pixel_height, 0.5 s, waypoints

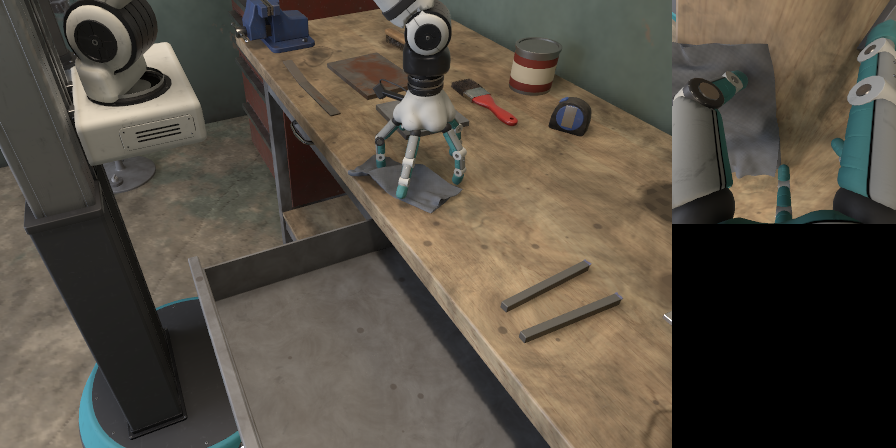R 147 532 823, 4 100 2, 99 -4 -11, 134, tips 0 -75 147, 112 -36 130, 45 60 147, -44 61 146, -111 -36 131. Camera 702, -2 63 77, 100 3 0

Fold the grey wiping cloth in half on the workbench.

R420165165502505502501t500499500i502499498m500500500r500500501l499500498
